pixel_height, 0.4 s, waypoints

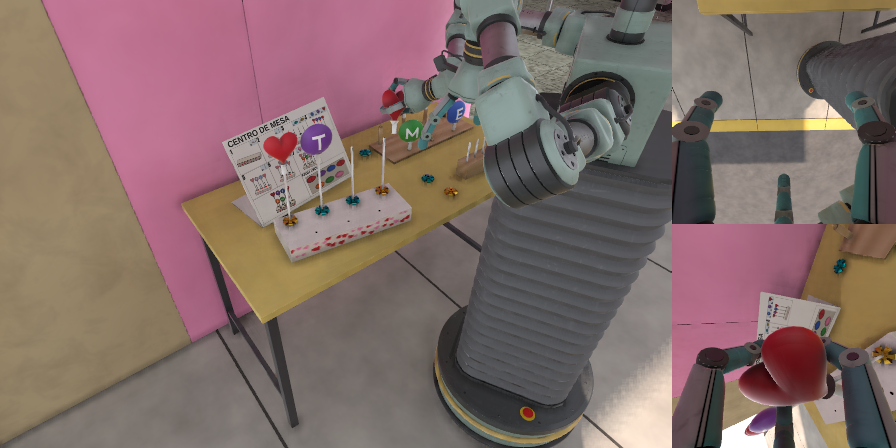R 135 636 1255, -64 51 57, 11 80 -60, 41, tips 0 -27 146, 25 15 146, -25 15 146. L 224 444 725, 0 100 0, 45 0 90, 142, tips 0 82 147, 71 -41 147, -71 -41 147. Base. Camera 988, -3 66 75, 100 4 0

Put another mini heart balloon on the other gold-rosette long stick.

R379097382535466507494t500504501i498498500m503498500 L467138544500500500500 B500500500
